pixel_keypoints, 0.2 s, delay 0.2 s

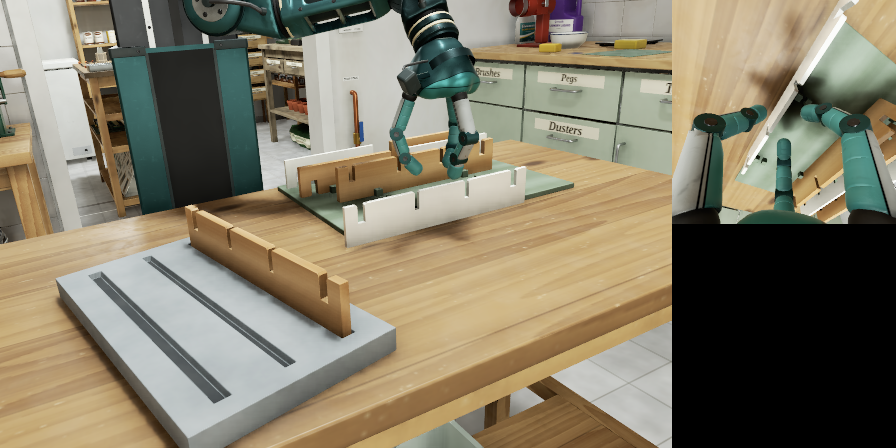R 141 -83 756, 6 93 35, -44 -29 85, 45, tips 0 -31 153, 27 15 153, -27 15 152. Base. Camera 289, -6 -93 -36

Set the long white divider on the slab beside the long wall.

R603297510619438507588421512t500500500i500500500m500500500 B500500500
